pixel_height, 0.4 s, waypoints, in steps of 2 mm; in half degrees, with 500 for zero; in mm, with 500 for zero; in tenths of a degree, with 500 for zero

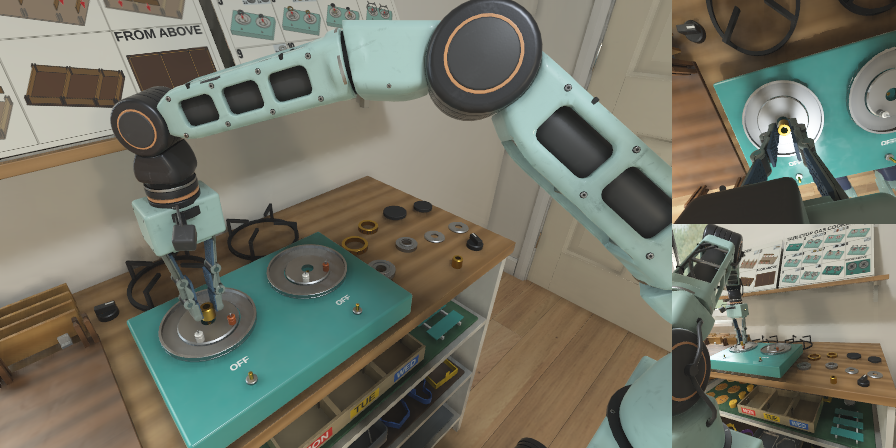R -212 408 430, 0 100 -1, 77 0 64, 20. Base. Camera 1291, -1 53 85, 100 2 0

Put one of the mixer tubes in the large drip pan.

R204301440500500500480 B500500500
